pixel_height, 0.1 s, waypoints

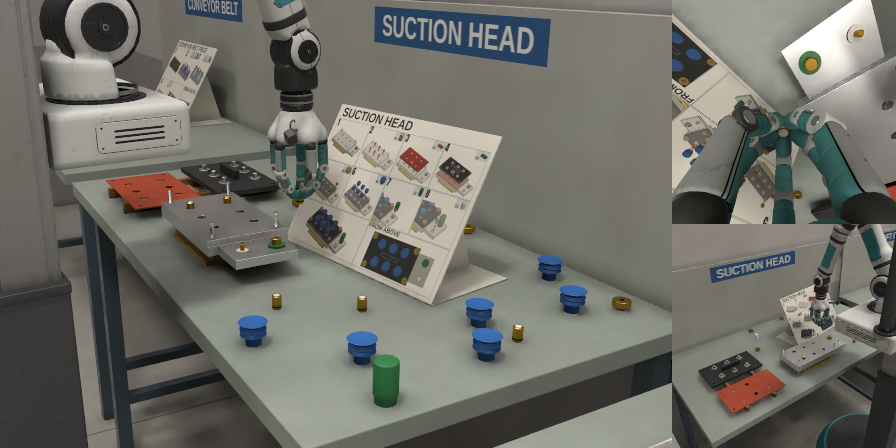R -68 384 1368, 1 100 -1, -53 1 85, 11, tips 0 -14 146, 12 -4 147, 7 10 146, -8 11 146, -13 -5 146. Base. Camera 526, 0 31 95, 100 0 0

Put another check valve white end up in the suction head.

R265180143501498501489t500509495i485505491m491488491r508489491l514505491 B500500500
